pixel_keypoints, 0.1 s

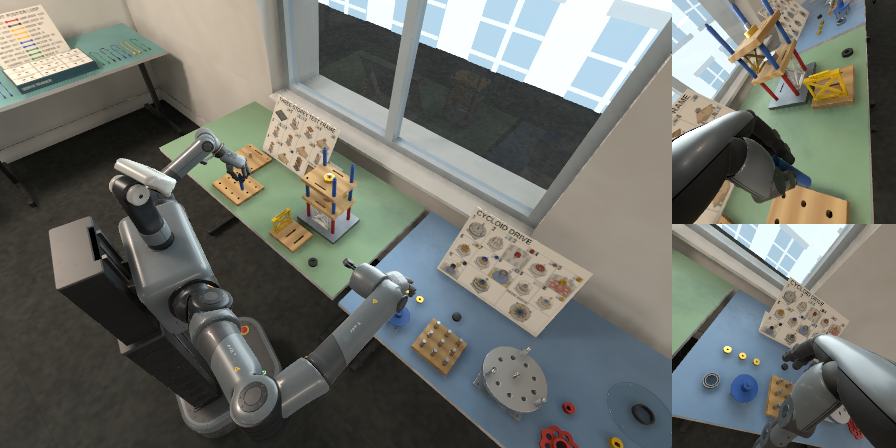R 150 205 1003, -3 63 78, 85 -39 35, 96, tips 17 -13 122, 29 106 123, 6 107 125, -18 107 121. L -416 -198 1495, -3 63 78, -100 -3 -2, 7, tips 17 -34 123, 24 -57 125, 6 -57 124, -13 -41 58. Base. Camera 1207, 3 -63 -78

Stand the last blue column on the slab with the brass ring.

R557571500 L399398497404430497407430497t502488496i499507498m500505498r500500500 B500500500
